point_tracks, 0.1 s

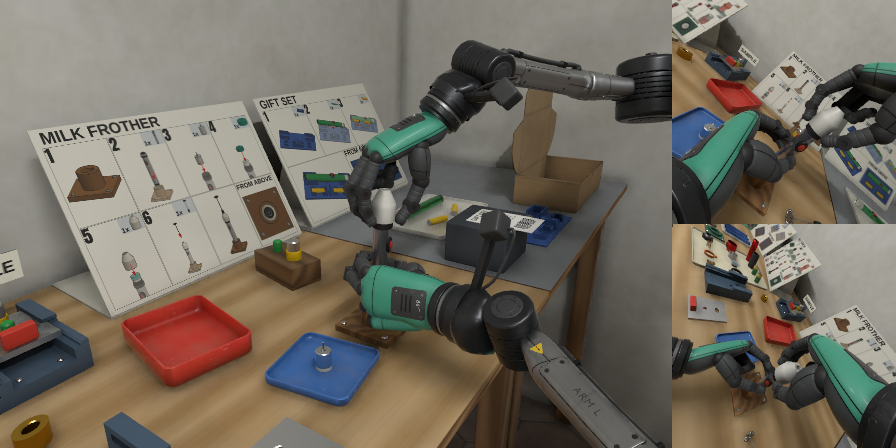R 67 -11 669, -9 94 31, -97 -2 -23, 28, tips 16 30 122, 23 71 125, 7 74 124, -10 40 64, -21 39 57. L 59 55 690, -7 -17 98, 100 2 7, 15, tips 17 -32 124, 26 -62 126, 9 -63 125, -10 -43 55, -22 -42 51. Base. Camera 383, -2 -94 -34
0: (399.1, 121.4, 0.631)
1: (404.0, 214.9, 0.674)
2: (369.3, 214.0, 0.663)
3: (0.016, 0.030, 0.122)
4: (0.023, 0.071, 0.125)
5: (0.007, 0.074, 0.124)
6: (-0.010, 0.040, 0.064)
7: (-0.021, 0.039, 0.057)
10: (395.9, 291.3, 0.572)
11: (392.4, 264.7, 0.691)
12: (366.3, 264.2, 0.689)
13: (0.017, -0.032, 0.124)
14: (0.026, -0.062, 0.126)
15: (0.009, -0.063, 0.125)
16: (-0.010, -0.043, 0.055)
17: (-0.022, -0.042, 0.051)
base: (0.000, 0.000, 0.000)

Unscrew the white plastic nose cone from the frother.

0: (397.6, 118.6, 0.630)
1: (411.0, 212.9, 0.673)
2: (361.2, 210.6, 0.664)
3: (0.015, 0.016, 0.124)
4: (0.024, 0.077, 0.125)
5: (0.006, 0.078, 0.125)
6: (-0.010, 0.040, 0.067)
7: (-0.021, 0.039, 0.060)
10: (398.3, 294.6, 0.574)
11: (389.1, 267.7, 0.693)
12: (373.8, 267.3, 0.691)
13: (0.016, -0.072, 0.103)
14: (0.020, -0.038, 0.115)
15: (0.006, -0.044, 0.116)
16: (-0.010, -0.044, 0.055)
